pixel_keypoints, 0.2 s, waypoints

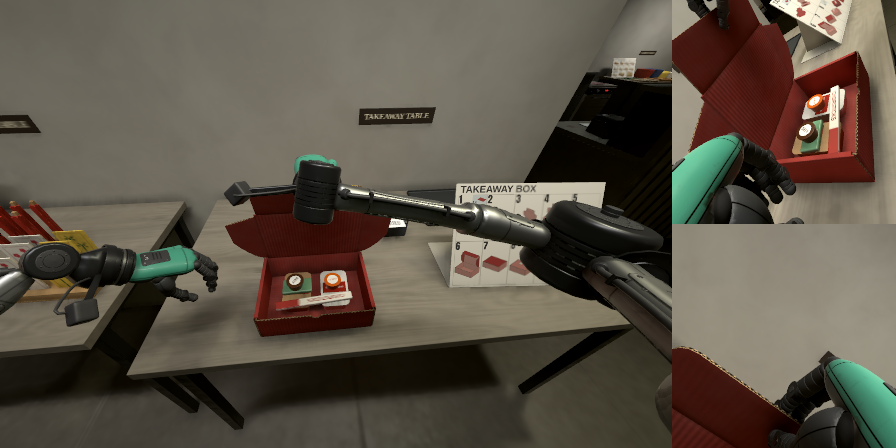R -58 -62 502, -5 37 93, -9 -93 36, 0, tips 15 40 124, 23 52 125, 5 52 126, -10 40 59, -21 40 53. L -282 140 496, 12 69 71, -76 52 -38, 21, tips 15 -29 124, 21 -65 125, 4 -65 125, -13 -65 121, -27 -67 109. Base. Head -5 35. Camera 1366, 1 -78 -63

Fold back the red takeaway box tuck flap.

R469419485472467498472454494t504526488i497489494m499484491r500501498l500501499 L329547499t500500500i500500500m500500500r500500500l500500500 B500500500
